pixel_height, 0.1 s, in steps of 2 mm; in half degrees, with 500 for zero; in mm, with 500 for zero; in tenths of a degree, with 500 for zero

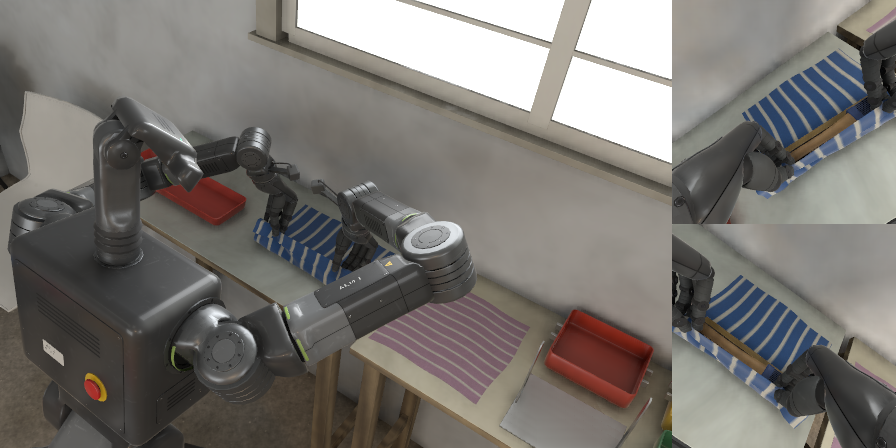R 67 923 967, -33 91 -23, 48 37 80, 0, tips 15 41 124, 23 51 126, 4 50 125, -12 47 122, -28 49 109. L -72 923 1074, -11 92 -39, -61 -37 -70, 0, tips 15 -41 124, 23 -51 126, 5 -48 124, -12 -47 122, -28 -49 109. Base. Camera 1757, 4 64 77, 100 -7 0

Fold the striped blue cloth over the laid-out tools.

R338263417498500502500t502521491i497485494m501495498r500500500l500500500 L279228418498500501500t503478490i497516493m500503498r500499500l500499500 B500500500
